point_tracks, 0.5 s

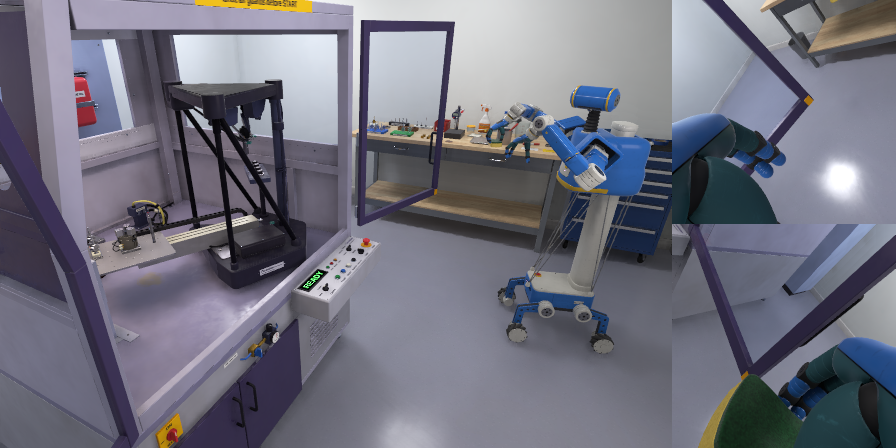R 981 -510 2530, 0 91 42, -98 -9 19, 38, tips 16 18 125, 21 71 126, 4 71 126. L 927 -336 2082, 0 90 43, 53 36 -77, 96, tips 15 9 124, 21 -103 125, 4 -102 125. Base. Camera 1075, -1 -90 -43
0: (496.9, 120.9, 2.480)
1: (498.6, 140.8, 2.525)
2: (488.8, 140.3, 2.536)
3: (0.016, 0.018, 0.125)
4: (0.021, 0.071, 0.126)
5: (0.004, 0.071, 0.126)
10: (521.7, 133.3, 2.031)
11: (527.3, 159.6, 2.037)
12: (507.5, 154.3, 2.126)
13: (0.015, 0.009, 0.124)
14: (0.021, -0.103, 0.125)
15: (0.004, -0.102, 0.125)
base: (0.000, 0.000, 0.000)

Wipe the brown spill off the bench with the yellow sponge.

0: (496.7, 121.0, 2.476)
1: (497.3, 140.8, 2.523)
2: (490.0, 140.5, 2.531)
3: (0.015, 0.026, 0.124)
4: (0.021, 0.067, 0.125)
5: (0.004, 0.066, 0.125)
10: (521.6, 133.9, 2.027)
11: (527.2, 160.2, 2.034)
12: (507.3, 154.8, 2.123)
13: (0.015, 0.008, 0.125)
base: (-0.005, -0.014, -0.024)
